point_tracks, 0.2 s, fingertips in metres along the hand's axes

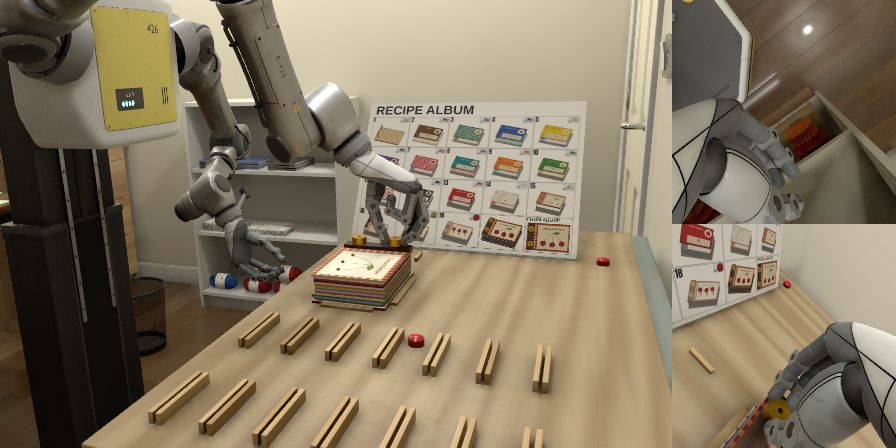R 98 20 1010, 4 96 26, 99 0 -13, 16, tips 16 34 134, 26 66 135, 6 66 134, -11 47 60. L -134 95 1433, 89 39 -25, 29 -89 -36, 14, tips 16 -36 134, 25 -66 136, 6 -66 135, -11 -67 131. Base. Camera 1198, -4 -97 -25
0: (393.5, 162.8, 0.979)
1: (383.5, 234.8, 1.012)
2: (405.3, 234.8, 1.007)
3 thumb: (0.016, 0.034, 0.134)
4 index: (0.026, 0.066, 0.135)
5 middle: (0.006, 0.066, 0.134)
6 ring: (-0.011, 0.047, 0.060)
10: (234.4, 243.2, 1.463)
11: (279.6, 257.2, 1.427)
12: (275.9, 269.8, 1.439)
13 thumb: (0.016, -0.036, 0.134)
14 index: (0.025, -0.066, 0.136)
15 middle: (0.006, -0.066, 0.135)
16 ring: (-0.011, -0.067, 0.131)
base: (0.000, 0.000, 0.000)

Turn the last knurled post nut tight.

0: (393.3, 161.7, 0.982)
1: (389.0, 233.2, 1.017)
2: (400.5, 234.4, 1.006)
3 thumb: (0.016, 0.047, 0.130)
4 index: (0.024, 0.060, 0.133)
5 middle: (0.006, 0.062, 0.132)
10: (234.4, 243.2, 1.464)
11: (279.5, 257.2, 1.427)
12: (275.8, 269.8, 1.439)
